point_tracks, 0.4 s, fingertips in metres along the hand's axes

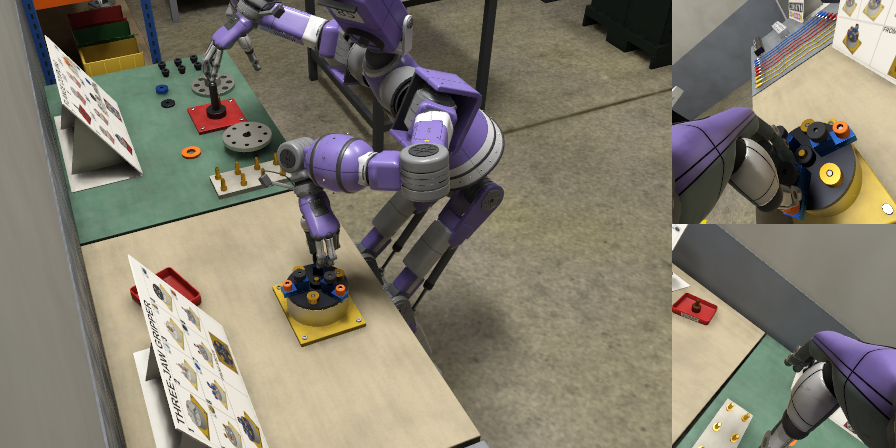R -247 -369 1833, 2 77 64, -90 29 -32, 96, tips 15 -12 123, 21 106 124, 4 106 125, -13 107 122. L -38 68 1631, 2 77 64, -47 -55 69, 32, tips 16 -23 124, 24 -70 125, 6 -70 125, -10 -40 66. Base. Camera 1211, -2 -77 -64
0: (227.6, 24.5, 1.756)
1: (255.7, 65.5, 1.851)
2: (210.4, 76.4, 1.815)
3 thumb: (0.015, -0.012, 0.123)
4 index: (0.021, 0.106, 0.124)
5 middle: (0.004, 0.106, 0.125)
6 ring: (-0.013, 0.107, 0.122)
10: (315.1, 211.1, 1.555)
11: (311.9, 247.7, 1.649)
12: (322.9, 261.6, 1.613)
13 thumb: (0.016, -0.023, 0.124)
14 index: (0.024, -0.070, 0.125)
15 middle: (0.006, -0.070, 0.125)
16 ring: (-0.010, -0.040, 0.066)
base: (0.000, 0.000, 0.000)

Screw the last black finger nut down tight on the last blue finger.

0: (227.7, 24.5, 1.756)
1: (255.8, 65.6, 1.851)
2: (210.5, 76.4, 1.815)
10: (315.2, 211.5, 1.556)
11: (314.9, 251.3, 1.641)
12: (320.0, 258.7, 1.622)
13 thumb: (0.015, -0.032, 0.124)
14 index: (0.024, -0.062, 0.126)
15 middle: (0.006, -0.063, 0.125)
16 ring: (-0.010, -0.041, 0.065)
